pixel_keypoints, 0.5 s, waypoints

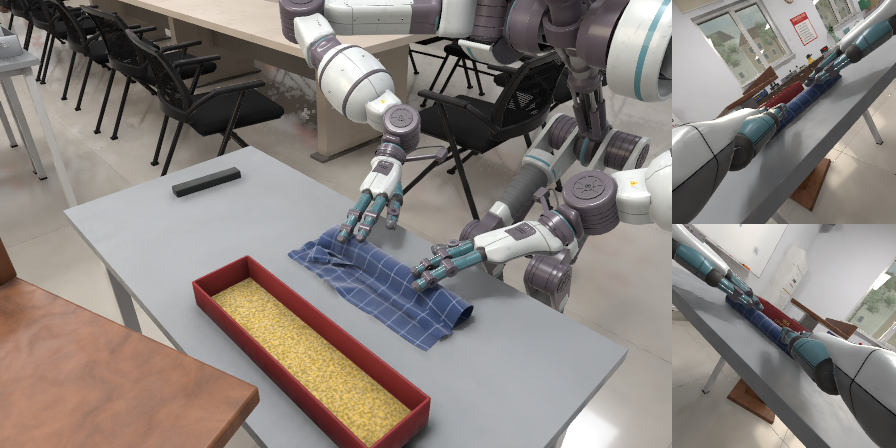R 78 31 1059, -15 96 23, -43 14 -89, 36, tips 72 128 92, 37 179 118, 6 190 126. L 235 127 906, -34 85 40, 88 14 45, 36, tips 72 -128 92, 37 -178 119, 6 -189 126. Base. Camera 1363, -2 -84 -55

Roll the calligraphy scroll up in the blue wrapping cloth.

R555430512549512510540519517t500501500i500497503m500500500 L672514515652600514630598517t500500500i501501501m500500500 B501500500
